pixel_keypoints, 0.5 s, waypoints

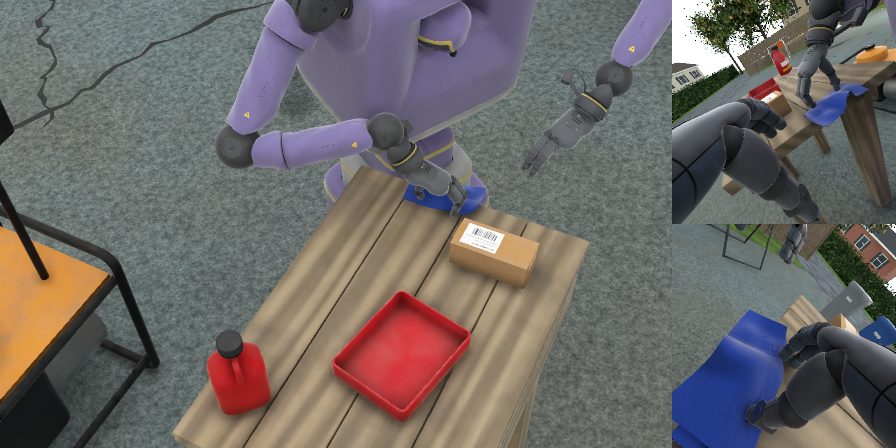R 205 -43 1740, 10 67 74, 90 26 -36, 64, tips 27 0 105, 26 79 107, 7 79 107. L 414 -134 1734, -29 66 70, 61 -43 66, 83, tips 17 11 104, 26 -92 107, 7 -92 107. Camera 2112, -6 -65 -75

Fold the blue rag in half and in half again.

R602396507586452506621468507t501501500i500500500m500500500 L733332500
